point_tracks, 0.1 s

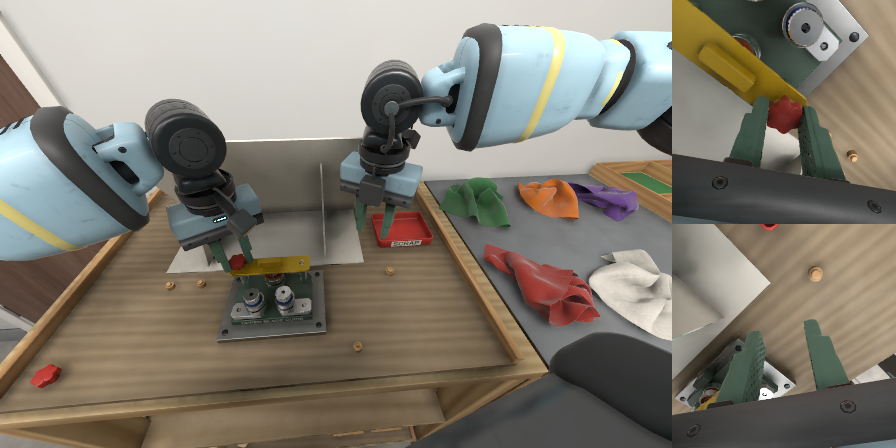R 65 4 426, 0 75 66, 90 29 -33, 34. L -168 60 407, 0 75 66, -84 36 -41, 26. Base. Camera 1288, 0 -75 -66
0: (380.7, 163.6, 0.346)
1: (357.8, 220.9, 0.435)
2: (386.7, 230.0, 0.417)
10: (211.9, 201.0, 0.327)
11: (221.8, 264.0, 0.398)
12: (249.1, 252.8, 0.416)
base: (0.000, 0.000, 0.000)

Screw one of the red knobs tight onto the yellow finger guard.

0: (380.7, 163.6, 0.346)
1: (357.8, 220.9, 0.434)
2: (386.7, 230.0, 0.417)
10: (212.6, 202.0, 0.327)
11: (230.0, 261.1, 0.404)
12: (242.4, 258.0, 0.409)
